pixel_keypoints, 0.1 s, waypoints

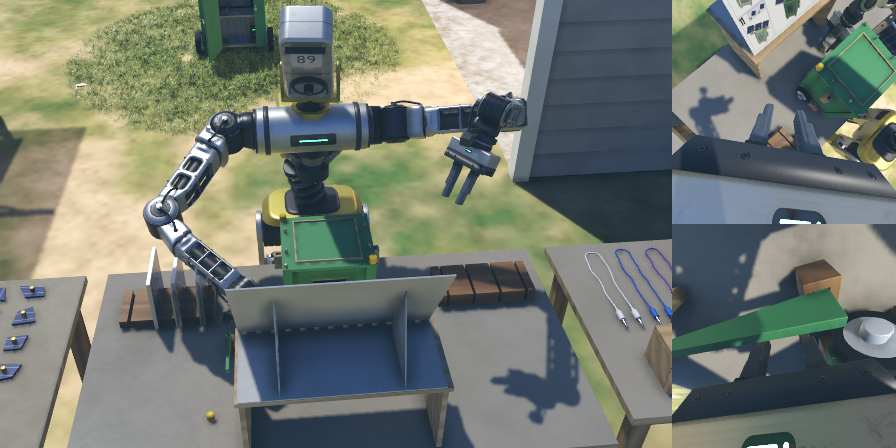R -139 308 1749, 35 73 59, -9 -60 79, 40. L 264 -64 1612, -38 89 26, -65 -46 61, 30. Base. Camera 1334, 0 -80 -61

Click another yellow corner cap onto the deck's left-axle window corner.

R423644505443706504442678504 L639382500608449500624462500 B500500500
